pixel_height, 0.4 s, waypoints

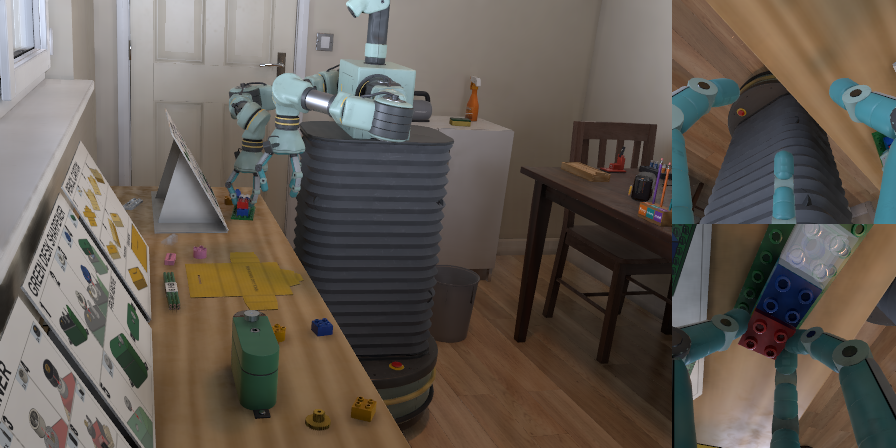R -210 551 1991, -2 100 -2, 100 2 4, 19, tips 0 -36 147, 5 5 145, -7 6 147. L -99 443 1758, 0 100 0, -100 0 -8, 76, tips 0 46 147, 39 -23 147, -40 -23 146. Base. Camera 598, 2 29 96, 100 -7 0

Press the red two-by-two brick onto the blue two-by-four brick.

R248202042500499500499t500525491i479485482m524483480 L283186155500500500501t500500500i500500500m501501501 B500500500
